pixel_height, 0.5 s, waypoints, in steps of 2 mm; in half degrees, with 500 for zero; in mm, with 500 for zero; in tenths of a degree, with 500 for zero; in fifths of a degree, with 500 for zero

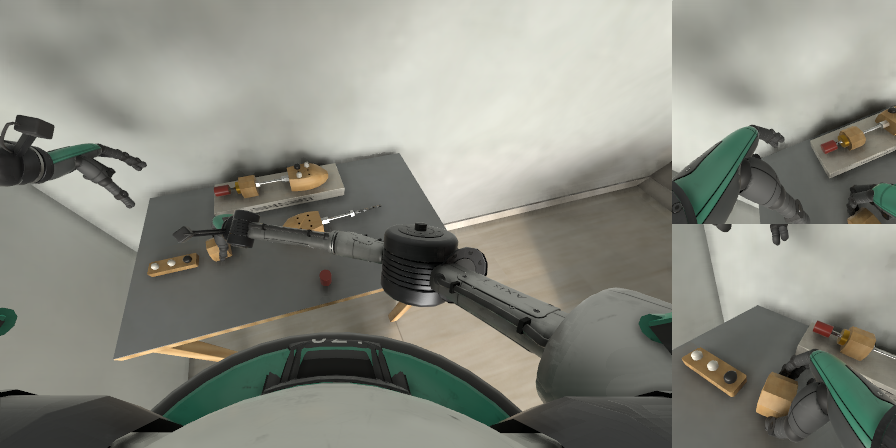R -314 564 304, -39 90 -18, -40 0 91, 52, tips 15 10 125, 24 77 125, 6 77 125, -10 40 64, -21 39 58. L -445 379 360, 36 93 10, 28 0 -96, 96, tips 15 12 123, 23 -106 124, 6 -107 125, -10 -40 66, -21 -39 59. Base. Head 0 54. Camera 1392, 0 83 55, 100 0 0

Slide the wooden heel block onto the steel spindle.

R215236435500500500484t502531494i499483497m499484496r500500494l501501495 L133182506i500500500m500500500r500500500l500500500
